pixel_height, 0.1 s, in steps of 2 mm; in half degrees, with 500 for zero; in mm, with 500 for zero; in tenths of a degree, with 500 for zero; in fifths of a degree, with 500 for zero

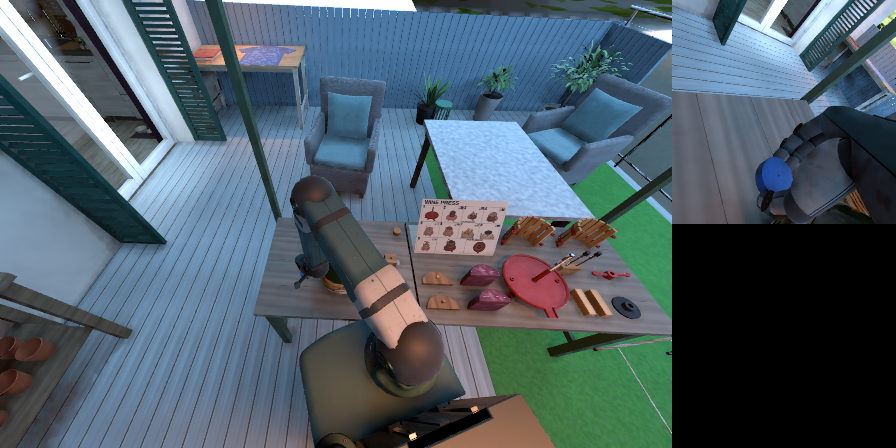R -137 933 474, 0 100 0, -54 0 84, 34, tips 15 21 124, 22 71 125, 4 69 125. Base. Head -17 52. Camera 1804, 0 78 62, 100 0 0

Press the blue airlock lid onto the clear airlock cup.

R303266455500500500485t500509498i500494499m499498499 B500500500 E500500
